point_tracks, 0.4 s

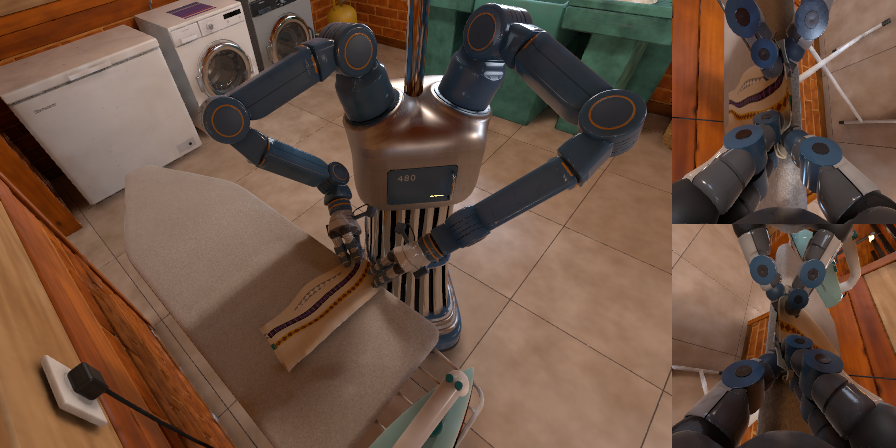R 41 79 873, 23 91 -34, -51 -18 -84, 0, tips 0 -8 117, 17 7 119, -13 12 121. L 106 118 826, -77 52 36, 51 17 84, 0, tips 0 7 117, 17 -9 120, -14 -13 122. Camera 1586, -10 -68 -73
0: (340.0, 211.0, 0.914)
1: (353.6, 255.6, 0.882)
2: (349.8, 254.7, 0.865)
3: (0.000, -0.008, 0.117)
4: (0.017, 0.007, 0.119)
5: (-0.013, 0.012, 0.121)
10: (425.8, 248.7, 0.783)
11: (382.5, 274.4, 0.835)
12: (379.1, 273.9, 0.818)
13: (0.000, 0.007, 0.117)
14: (0.017, -0.009, 0.120)
15: (-0.014, -0.013, 0.122)

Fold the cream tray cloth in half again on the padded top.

0: (334.6, 207.6, 0.888)
1: (350.8, 253.2, 0.864)
2: (346.2, 253.2, 0.847)
3: (0.000, 0.000, 0.113)
4: (0.015, 0.003, 0.118)
5: (-0.015, 0.004, 0.118)
10: (421.0, 245.9, 0.755)
11: (379.4, 272.1, 0.818)
12: (375.3, 272.5, 0.802)
13: (0.000, 0.000, 0.113)
14: (0.015, -0.006, 0.119)
15: (-0.015, -0.006, 0.119)
